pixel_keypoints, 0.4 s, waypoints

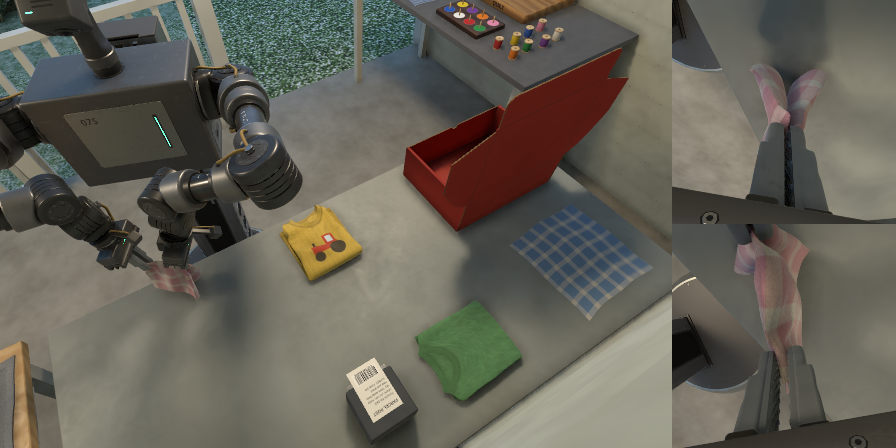R -487 101 1003, 28 55 79, -1 82 -57, 9. L -389 99 998, -20 56 81, 0 82 -57, 3. Base. Camera 1777, -5 -57 -82

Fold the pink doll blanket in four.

R277520501312552498310563502 L343519500349560502350553498 B500500608
